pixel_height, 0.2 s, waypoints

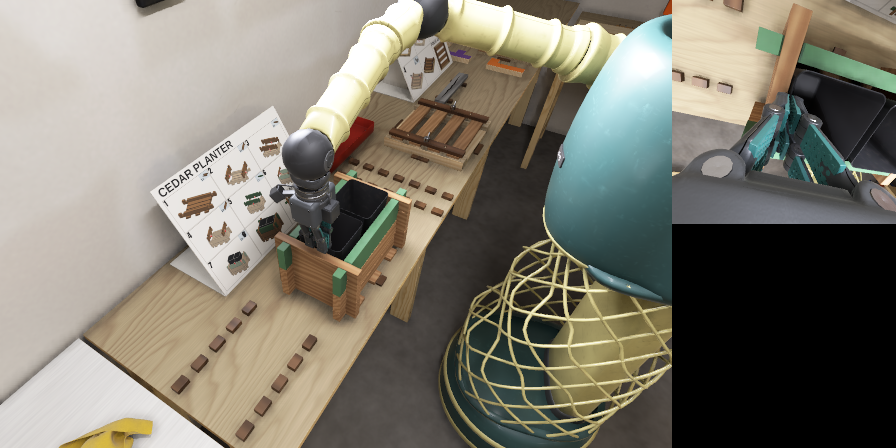R -35 657 608, 5 100 7, 52 -8 85, 2. Camera 854, 0 71 71, 100 0 0

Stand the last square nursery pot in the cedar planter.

R317240197500500500498
